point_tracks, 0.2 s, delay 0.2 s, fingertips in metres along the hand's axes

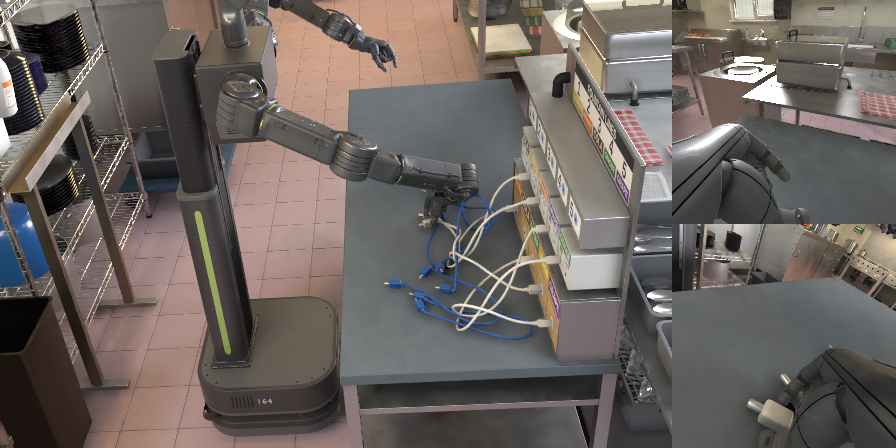R 246 -7 2077, -18 85 49, -23 -52 82, 14, tips 13 20 104, 13 59 106, 5 36 62, -8 34 55, -18 33 50. L 165 -484 2420, 47 88 -2, -78 41 -48, 17, tips 13 -19 104, 13 -60 105, 5 -37 62, -8 -34 56, -18 -33 50. Base. Camera 1178, -9 -83 -55
0: (439.4, 180.4, 2.018)
1: (430.4, 223.8, 2.063)
2: (426.1, 217.0, 2.091)
3 thumb: (0.013, 0.020, 0.104)
4 index: (0.013, 0.059, 0.106)
5 middle: (0.005, 0.036, 0.062)
6 ring: (-0.008, 0.034, 0.055)
7 little: (-0.018, 0.033, 0.050)
10: (370.1, 31.1, 2.422)
11: (384.1, 67.2, 2.411)
12: (393.0, 63.5, 2.429)
13 thumb: (0.013, -0.019, 0.104)
14 index: (0.013, -0.060, 0.105)
15 middle: (0.005, -0.037, 0.062)
16 ring: (-0.008, -0.034, 0.056)
17 little: (-0.018, -0.033, 0.050)
base: (0.000, 0.000, 0.000)

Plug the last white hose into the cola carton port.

0: (439.4, 179.8, 2.018)
1: (431.1, 223.2, 2.064)
2: (426.7, 216.7, 2.091)
3 thumb: (0.013, 0.021, 0.104)
4 index: (0.013, 0.057, 0.106)
10: (370.1, 31.1, 2.422)
11: (384.1, 67.2, 2.411)
12: (393.1, 63.5, 2.429)
14 index: (0.013, -0.059, 0.105)
17 little: (-0.018, -0.033, 0.051)
